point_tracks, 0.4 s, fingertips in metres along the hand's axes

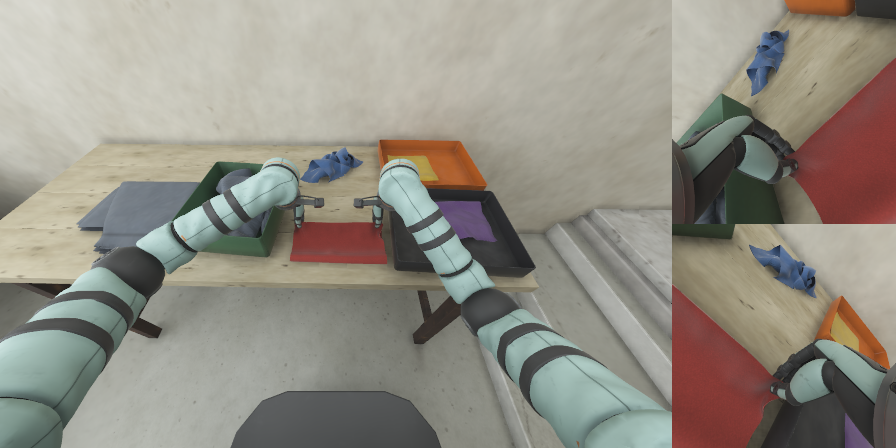R 115 -2 625, -1 79 61, 6 -61 79, 0, tips 13 34 104, 18 45 105, 4 45 105. L -101 -2 622, 1 79 61, 5 61 -79, 0, tips 13 -33 103, 18 -45 105, 3 -44 104. Base. Head 0 40. Camera 1327, 0 -64 -76
0: (382.2, 183.7, 0.551)
1: (376.5, 224.6, 0.617)
2: (375.9, 220.2, 0.632)
3 thumb: (0.013, 0.034, 0.104)
4 index: (0.018, 0.045, 0.105)
5 middle: (0.004, 0.045, 0.105)
10: (293.1, 183.2, 0.550)
11: (298.3, 224.4, 0.615)
12: (298.9, 220.0, 0.630)
13 thumb: (0.013, -0.033, 0.103)
14 index: (0.018, -0.045, 0.105)
15 middle: (0.003, -0.044, 0.104)
base: (0.000, 0.000, 0.000)
head: (0.000, 0.699)

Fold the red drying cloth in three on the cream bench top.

0: (381.9, 184.1, 0.556)
1: (376.2, 225.1, 0.619)
2: (375.7, 220.9, 0.636)
3 thumb: (0.013, 0.040, 0.102)
4 index: (0.018, 0.040, 0.103)
5 middle: (0.004, 0.044, 0.104)
10: (293.4, 183.4, 0.556)
11: (298.5, 224.7, 0.618)
12: (299.0, 220.5, 0.634)
13 thumb: (0.014, -0.038, 0.101)
14 index: (0.017, -0.041, 0.103)
15 middle: (0.003, -0.043, 0.104)
